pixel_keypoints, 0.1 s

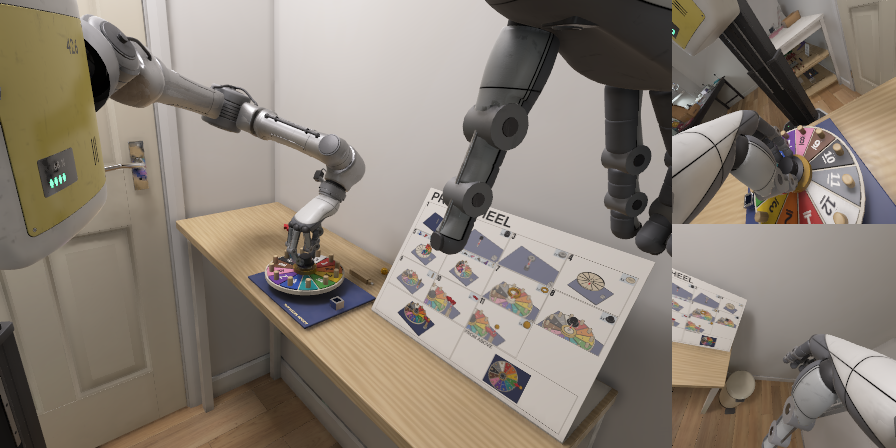R 120 0 232, -5 93 38, 99 -1 17, 104, tips 9 -10 133, 25 112 135, 7 113 135, -11 113 131. L -73 74 966, -5 92 38, 69 -24 68, 25, tips 15 -30 135, 26 -69 135, 6 -72 135, -11 -45 64. Base. Camera 519, 5 -93 -38

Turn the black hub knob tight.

R773139497 L470475498473540504462552490t500500500i500499500m500498500r500501501
